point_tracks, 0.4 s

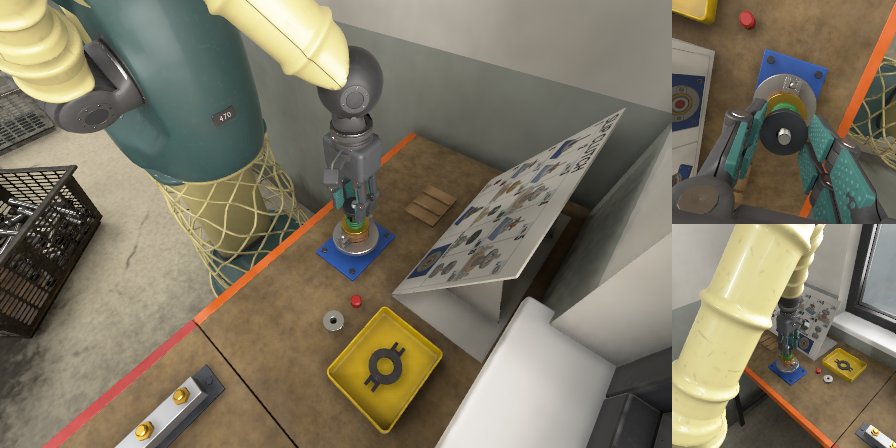R 35 -42 585, 7 61 79, -73 -50 46, 43. Base. Camera 588, -7 -61 -79
0: (351.4, 150.3, 0.491)
1: (366.3, 208.9, 0.571)
2: (341.1, 193.4, 0.599)
base: (0.000, 0.000, 0.000)

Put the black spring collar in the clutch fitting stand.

0: (351.5, 154.4, 0.497)
1: (364.9, 210.9, 0.579)
2: (342.5, 196.9, 0.605)
